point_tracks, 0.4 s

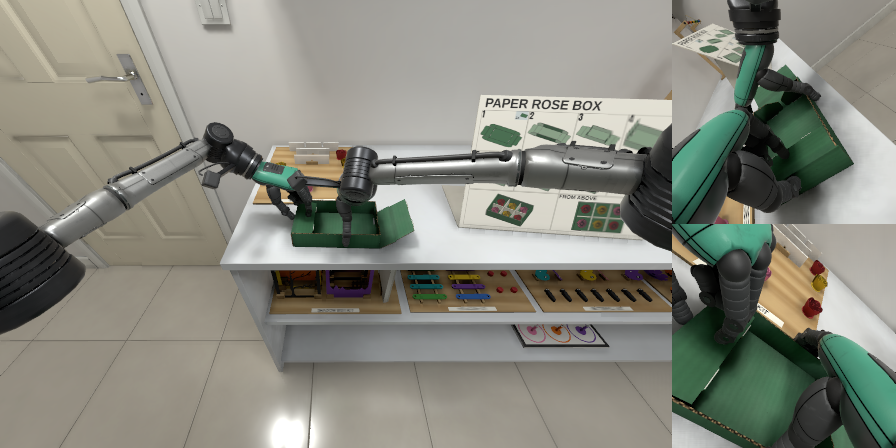R 23 -5 580, 0 73 68, 2 -68 73, 96, tips 15 -21 117, 21 119 116, 4 117 119, -13 121 112, -29 109 98. L -87 -25 570, 25 72 64, -97 16 19, 12, tips 15 -28 124, 15 -68 126, 6 -43 75, -10 -40 66, -21 -39 60. Base. Head 0 27. Camera 1192, 0 -74 -67
0: (345.8, 178.0, 0.499)
1: (344.7, 238.4, 0.537)
2: (344.1, 205.8, 0.623)
3: (0.015, -0.021, 0.117)
4: (0.021, 0.119, 0.116)
5: (0.004, 0.117, 0.119)
6: (-0.013, 0.121, 0.112)
7: (-0.029, 0.109, 0.098)
10: (277.6, 168.5, 0.493)
11: (291.7, 213.7, 0.573)
12: (304.5, 211.4, 0.567)
13: (0.015, -0.028, 0.124)
14: (0.015, -0.068, 0.126)
15: (0.006, -0.043, 0.075)
16: (-0.010, -0.040, 0.066)
17: (-0.021, -0.039, 0.060)
base: (0.000, 0.000, 0.000)
head: (0.005, 0.479)

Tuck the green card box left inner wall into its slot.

0: (345.5, 178.9, 0.501)
1: (344.4, 239.2, 0.539)
2: (343.7, 206.9, 0.625)
3: (0.016, -0.019, 0.118)
4: (0.021, 0.116, 0.117)
5: (0.004, 0.115, 0.120)
7: (-0.028, 0.107, 0.100)
10: (296.2, 175.4, 0.502)
11: (293.6, 218.5, 0.583)
12: (306.4, 219.1, 0.583)
13: (0.015, -0.029, 0.124)
14: (0.015, -0.066, 0.125)
head: (0.004, 0.477)
